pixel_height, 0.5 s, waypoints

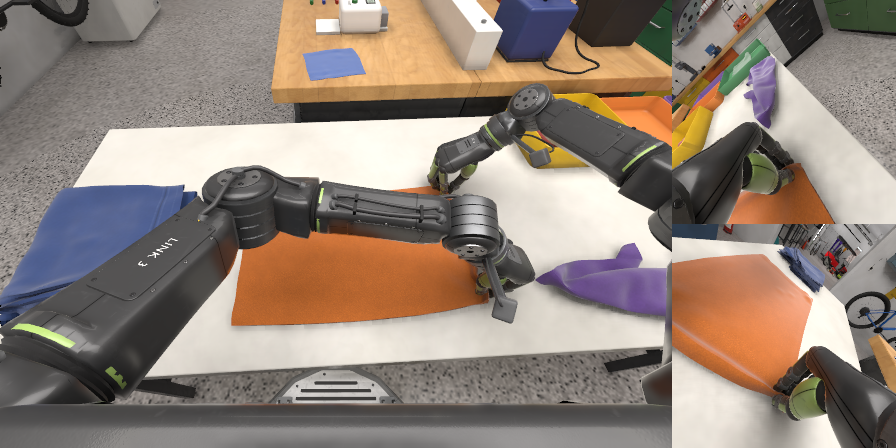R 250 496 442, 0 100 0, -100 0 -7, 2, tips 15 34 125, 22 50 125, 4 52 125, -13 47 122, -28 49 109. L 276 496 198, 0 100 0, -100 0 -6, 1, tips 14 -37 125, 21 -54 127, 4 -53 127, -13 -48 122, -28 -49 109. Base. Head 0 55. Camera 513, 0 82 57, 100 0 0

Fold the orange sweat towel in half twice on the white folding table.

R444180048500501499498t501520493i499492496m500497498r500500500l500501500 L488282047500500500499t502481494i499512496m501507496r500500500l500499500 B500500500
